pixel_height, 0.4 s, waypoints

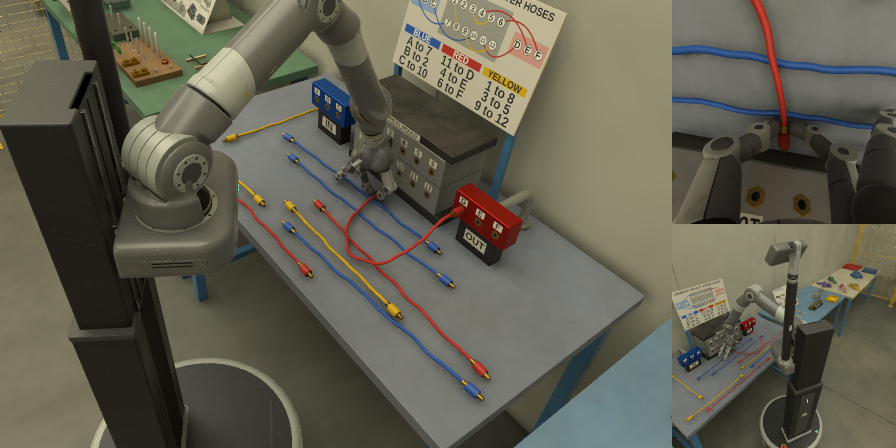R 162 1001 1247, 14 99 2, -67 8 74, 12, tips 0 -18 176, 30 122 160, 0 17 178, -30 123 158. Base. Camera 1026, 3 67 74, 100 -5 0

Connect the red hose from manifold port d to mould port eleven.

R375192021499500499488t500512495i500501499m500484494r500499500
